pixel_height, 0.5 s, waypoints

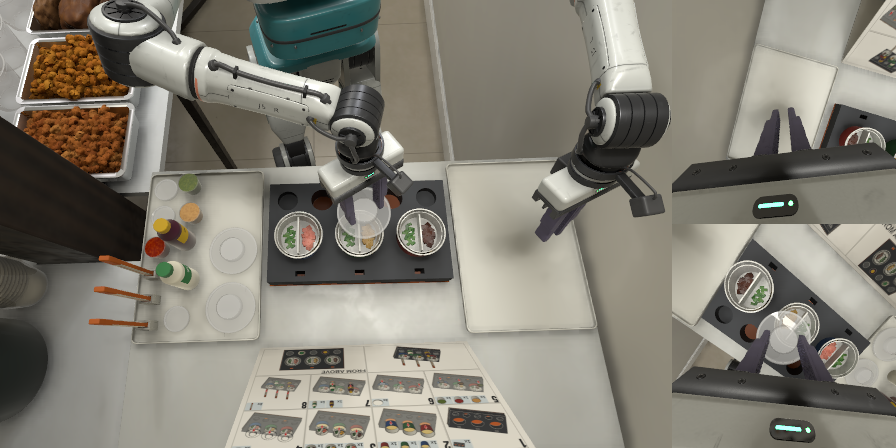R 42 670 236, 9 99 -14, -85 0 -52, 52. L 366 640 185, 11 97 -23, -90 0 -44, 16. Camera 807, -2 96 30, 100 2 0

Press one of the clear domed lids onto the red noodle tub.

R419223132499500499495 L549229167500500500500
